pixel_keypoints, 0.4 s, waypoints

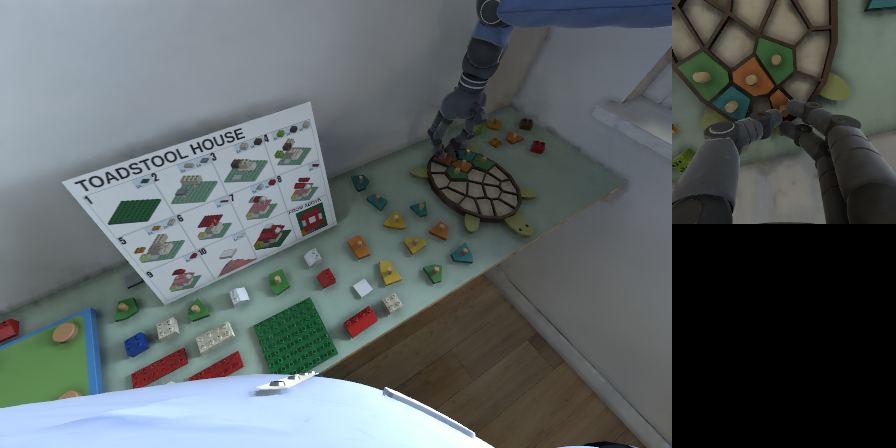R 307 -213 831, -4 60 80, -98 13 -15, 0, tips 0 -14 176, 15 12 178, -15 4 176. Base. Camera 612, 0 -58 -82

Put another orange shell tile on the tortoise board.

R623329502610386502604387502t500505497i500491497m500500500
